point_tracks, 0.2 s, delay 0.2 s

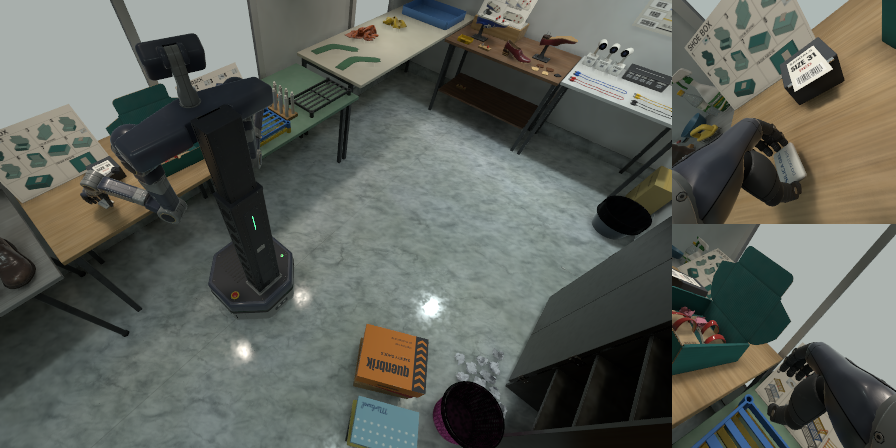R -594 -586 1668, -52 39 76, -81 -51 -30, 50, tips 15 14 124, 21 80 125, 4 79 125, -13 80 121, -27 82 109. L -1059 -104 1427, -6 59 80, 87 42 -25, 55, tips 15 -11 124, 21 -82 126, 4 -82 126, -13 -80 122, -28 -78 109. Base. Camera 1976, 5 -59 -80
0: (230.2, 98.2, 1.577)
1: (230.1, 117.7, 1.678)
2: (218.2, 109.6, 1.657)
3: (0.015, 0.014, 0.124)
4: (0.021, 0.080, 0.125)
5: (0.004, 0.079, 0.125)
6: (-0.013, 0.080, 0.121)
7: (-0.027, 0.082, 0.109)
10: (89.2, 182.0, 1.331)
11: (110.0, 203.6, 1.418)
12: (98.7, 197.0, 1.437)
13: (0.015, -0.011, 0.124)
14: (0.021, -0.082, 0.126)
15: (0.004, -0.082, 0.126)
16: (-0.013, -0.080, 0.122)
17: (-0.028, -0.078, 0.109)
base: (0.000, 0.000, 0.000)

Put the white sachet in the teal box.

0: (230.1, 98.2, 1.576)
1: (230.1, 117.7, 1.678)
2: (218.2, 109.6, 1.657)
4: (0.020, 0.079, 0.125)
7: (-0.028, 0.082, 0.109)
10: (93.1, 177.3, 1.326)
11: (112.1, 199.1, 1.413)
12: (104.2, 193.0, 1.432)
13: (0.015, -0.024, 0.123)
14: (0.021, -0.076, 0.125)
15: (0.004, -0.077, 0.125)
16: (-0.013, -0.079, 0.121)
